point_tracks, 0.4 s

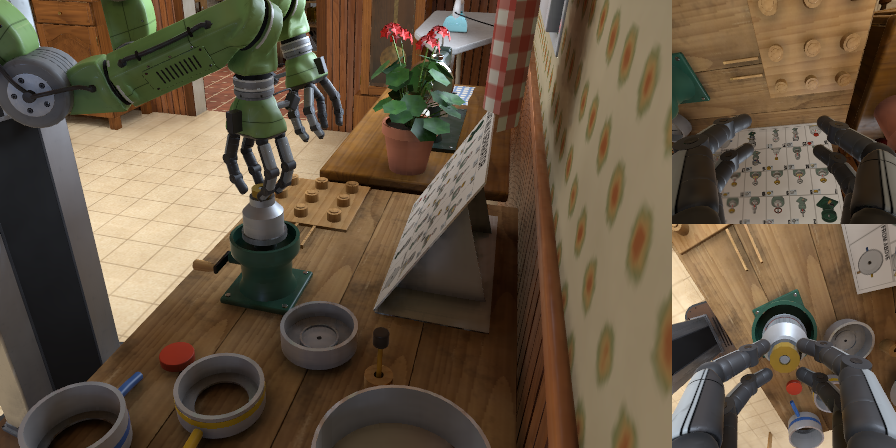R -123 -63 884, -1 88 48, 77 31 -55, 27, tips 18 -22 147, 18 21 146, -18 21 147, -18 -21 147. L -29 -201 1124, 30 90 33, 43 -43 79, 69, tips 19 43 146, 18 -43 146, -18 -43 146, -18 42 146. Base. Camera 574, 1 -88 -48
0: (254.7, 112.9, 0.826)
1: (249.5, 180.7, 0.897)
2: (269.8, 188.6, 0.871)
3: (0.018, -0.022, 0.147)
4: (0.018, 0.021, 0.146)
5: (-0.018, 0.021, 0.147)
6: (-0.018, -0.021, 0.147)
10: (302.5, 68.9, 1.085)
11: (330.4, 120.0, 1.159)
12: (310.9, 132.6, 1.089)
13: (0.019, 0.043, 0.146)
14: (0.018, -0.043, 0.146)
15: (-0.018, -0.043, 0.146)
16: (-0.018, 0.042, 0.146)
base: (0.000, 0.000, 0.000)

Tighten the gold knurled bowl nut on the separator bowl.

0: (254.8, 113.0, 0.826)
1: (247.8, 181.3, 0.895)
2: (271.3, 188.0, 0.873)
4: (0.018, 0.023, 0.146)
5: (-0.018, 0.023, 0.147)
6: (-0.018, -0.023, 0.147)
10: (302.5, 68.8, 1.084)
11: (330.5, 120.0, 1.160)
12: (310.8, 132.7, 1.088)
16: (-0.018, 0.043, 0.146)
